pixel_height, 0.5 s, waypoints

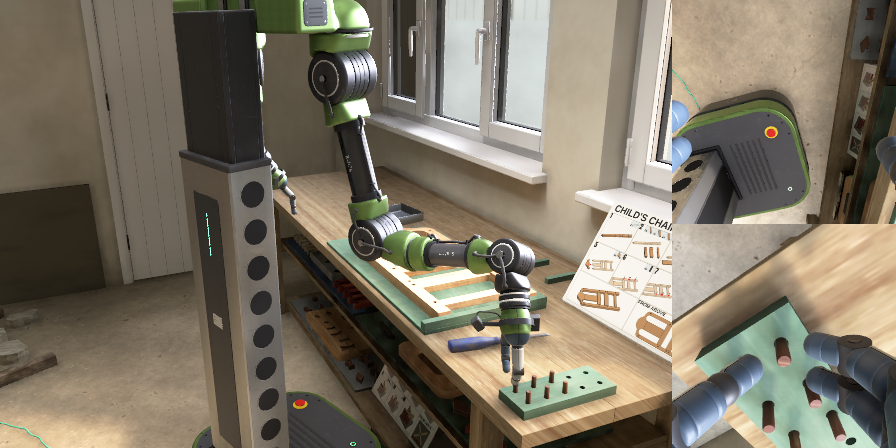R 339 717 1133, 5 100 8, 10 -9 99, 24, tips 0 -21 145, 12 20 147, -12 20 147. L -229 659 2079, -1 100 0, 95 1 31, 111, tips 0 65 146, 12 -63 147, -12 -63 147. Base. Camera 774, -1 32 95, 100 3 0

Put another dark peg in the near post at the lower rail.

R513381034t500500500i500501500m500500500 L275212115t500500500i500500500m500500500 B500500500
